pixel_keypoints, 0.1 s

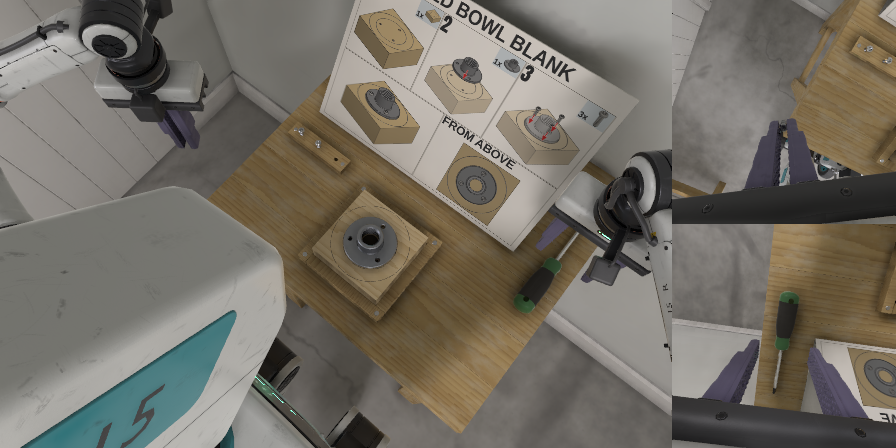R 329 46 746, 5 34 94, -76 -60 25, 64. L -230 -132 812, 5 34 94, 100 6 -7, 10. Base. Camera 1641, -5 -34 -94

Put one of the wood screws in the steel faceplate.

R765506501 L347321488378387490366386489 B500500500
